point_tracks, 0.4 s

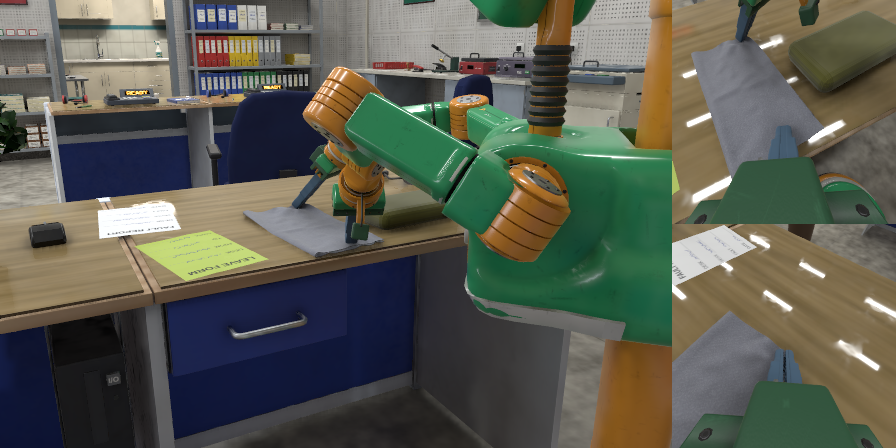R -79 -47 1278, -58 63 51, 47 -25 85, 2. L 28 22 1049, -7 52 85, 100 -2 9, 0. Camera 476, -1 -96 -29
0: (330.6, 162.7, 1.217)
1: (295.7, 202.1, 1.269)
2: (301.0, 199.9, 1.288)
10: (357.4, 197.6, 0.947)
11: (356.2, 235.2, 1.050)
12: (345.0, 235.5, 1.048)

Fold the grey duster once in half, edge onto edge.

0: (329.5, 159.5, 1.210)
1: (294.8, 199.3, 1.262)
2: (299.7, 197.3, 1.279)
10: (357.2, 198.0, 0.948)
11: (356.1, 235.7, 1.051)
12: (344.9, 236.0, 1.049)
